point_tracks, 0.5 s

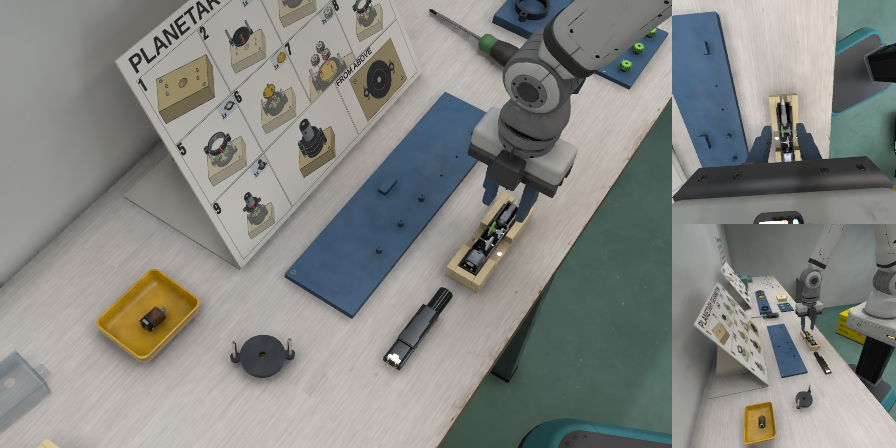R 209 -26 1134, -3 59 81, 83 47 -31, 34. Base. Camera 955, 3 -59 -81
0: (525.2, 136.5, 1.037)
1: (486.4, 191.2, 1.143)
2: (525.6, 211.8, 1.126)
base: (0.000, 0.000, 0.000)

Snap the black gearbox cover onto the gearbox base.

0: (484.9, 178.5, 0.986)
1: (448.2, 231.8, 1.091)
2: (488.6, 254.1, 1.074)
